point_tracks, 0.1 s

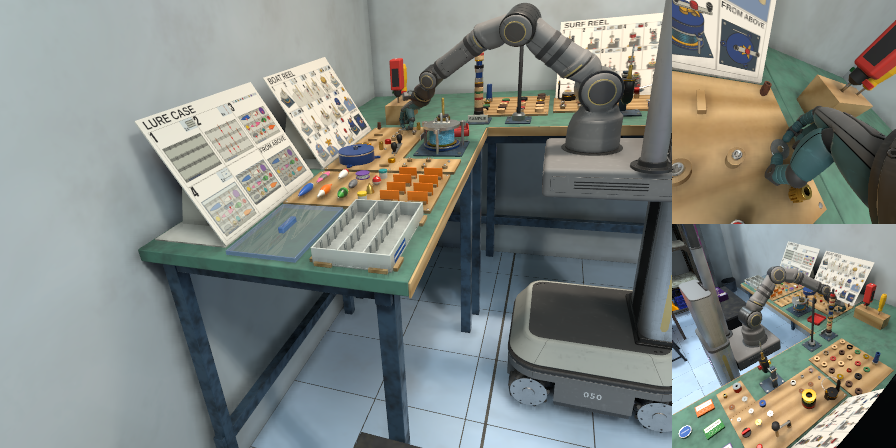R 241 -326 1644, -9 93 36, -29 -37 88, 12, tips 15 22 91, 15 55 92, 5 37 57. Base. Camera 1223, -11 -90 -42
0: (409.4, 93.6, 1.600)
1: (406.4, 130.0, 1.630)
2: (402.5, 128.2, 1.658)
3: (0.015, 0.022, 0.091)
4: (0.015, 0.055, 0.092)
5: (0.005, 0.037, 0.057)
base: (0.000, 0.000, 0.000)

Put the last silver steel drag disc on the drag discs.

0: (409.6, 90.2, 1.592)
1: (405.9, 126.6, 1.626)
2: (403.4, 125.5, 1.644)
3: (0.015, 0.024, 0.089)
4: (0.016, 0.049, 0.089)
5: (0.005, 0.037, 0.055)
